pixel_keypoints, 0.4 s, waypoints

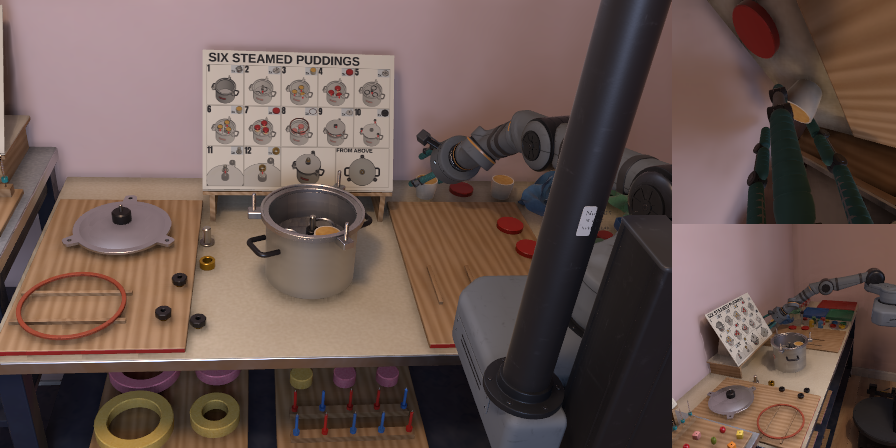R 219 -125 1721, -28 10 96, 14 99 -6, 69. Base. Camera 864, 7 -84 -54

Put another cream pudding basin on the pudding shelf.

R609408499586398499591445499 B500500500
